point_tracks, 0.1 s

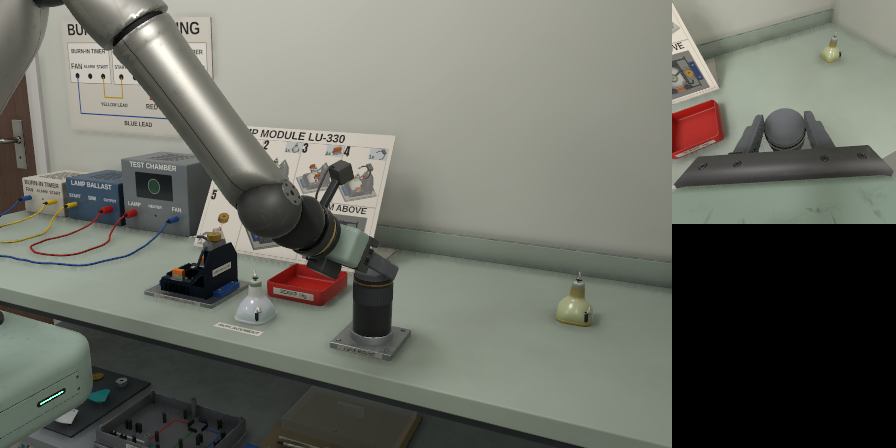R 55 61 876, 60 37 71, 70 19 -69, 54. Base. Camera 405, 2 -97 -26
0: (321.6, 235.6, 0.791)
1: (354.2, 258.4, 0.901)
2: (391.3, 270.6, 0.850)
base: (0.000, 0.000, 0.000)

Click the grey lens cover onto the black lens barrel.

0: (322.0, 235.3, 0.791)
1: (356.5, 259.7, 0.898)
2: (388.7, 270.3, 0.854)
